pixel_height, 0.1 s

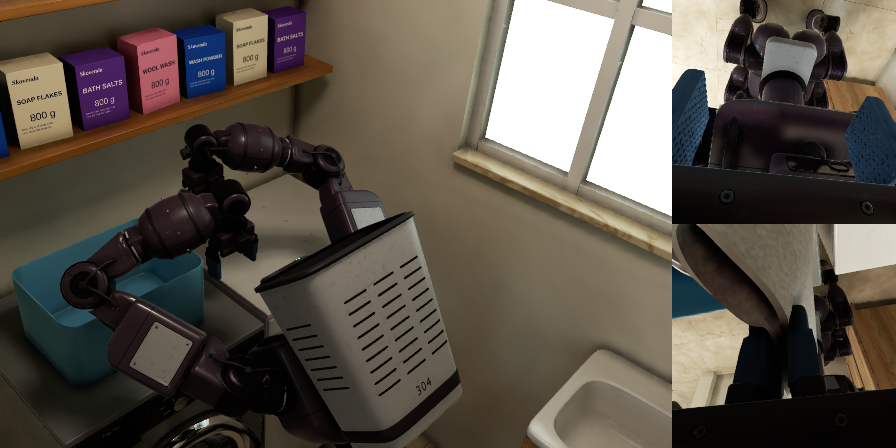R -270 972 1520, 1 100 0, 69 -1 72, 9. L -168 979 1277, 0 100 0, 68 0 73, 94. Camera 1315, 4 56 83, 100 -7 0

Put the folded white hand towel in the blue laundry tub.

R182206339502500499497 L231262335500500500500
